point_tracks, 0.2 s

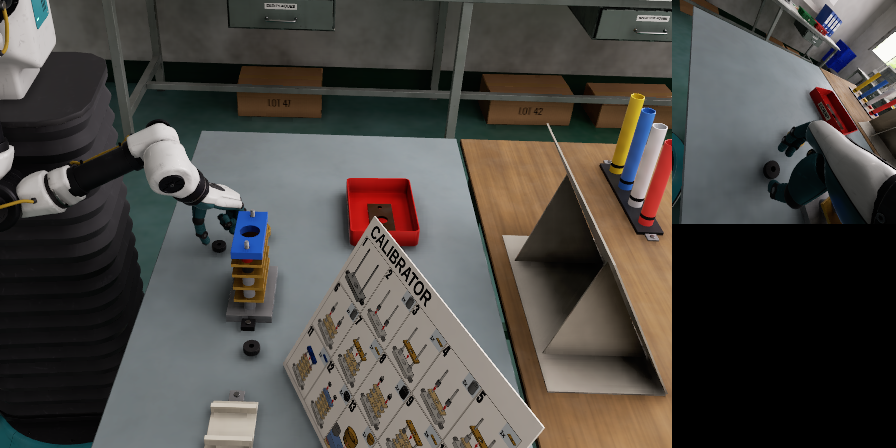R -230 16 1403, -3 81 58, 69 -41 60, 43, tips 15 18 124, 23 76 125, 6 76 125, -10 40 66, -22 39 60. Base. Camera 1683, 3 -81 -58
0: (213.0, 179.2, 1.333)
1: (204.1, 238.0, 1.384)
2: (229.7, 224.6, 1.422)
3: (0.015, 0.018, 0.124)
4: (0.023, 0.076, 0.125)
5: (0.006, 0.076, 0.125)
6: (-0.010, 0.040, 0.066)
7: (-0.022, 0.039, 0.060)
base: (0.000, 0.000, 0.000)

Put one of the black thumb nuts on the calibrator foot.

0: (214.1, 183.6, 1.338)
1: (205.1, 242.0, 1.389)
2: (230.7, 228.5, 1.427)
5: (0.006, 0.075, 0.125)
7: (-0.021, 0.039, 0.059)
